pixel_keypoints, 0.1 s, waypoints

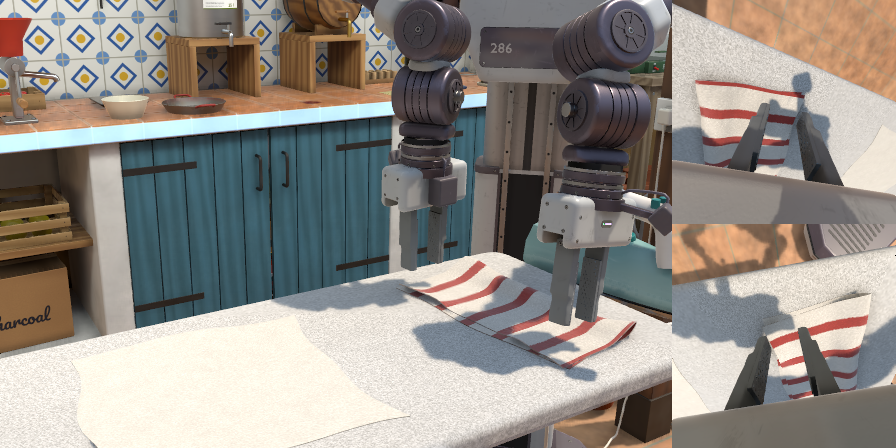R 115 55 1004, 0 95 30, 81 -18 56, 36. L 259 107 822, -10 98 15, -80 1 -60, 36. Camera 1269, 0 -95 -30

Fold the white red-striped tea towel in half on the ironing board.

R589378501565516496605502505 L756421499720586492760580505
